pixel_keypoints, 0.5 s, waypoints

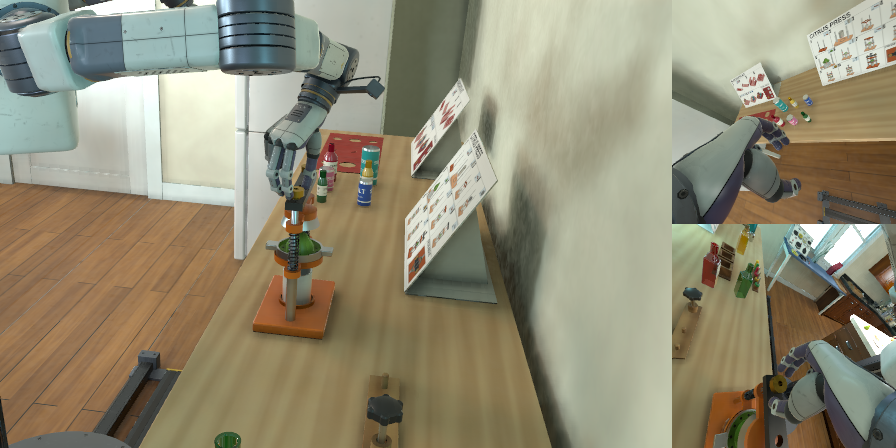R -68 -64 1093, -7 92 38, -59 26 -76, 39, tips 15 20 124, 24 74 126, 6 73 125, -10 40 66, -22 39 59. L -310 -392 1573, -6 92 38, -90 11 -42, 52, tips 15 -13 124, 24 -80 125, 7 -80 125, -10 -40 66, -21 -39 60. Base. Camera 636, 7 -92 -38

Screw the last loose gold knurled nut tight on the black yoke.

R463340500468440496450449504t500505500i500494499m500496500r500500500l500501499 L372181500357258499389258501t500500500i500500500m500500500r500500500l500500500 B500500500
